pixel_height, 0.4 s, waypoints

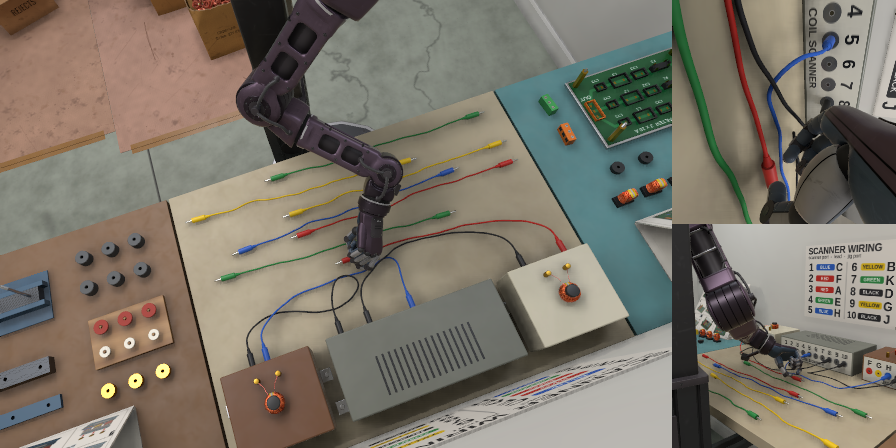R -15 950 288, -65 72 -25, 36 0 -93, 11, tips 14 23 90, 14 56 92, 5 37 62, -8 34 55, -17 33 50. Base. Camera 965, -5 93 36, 100 5 0

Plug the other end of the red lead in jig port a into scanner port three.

R349258000500499500501t501501500i500500500m500500499r500500500l500500500 B500500500
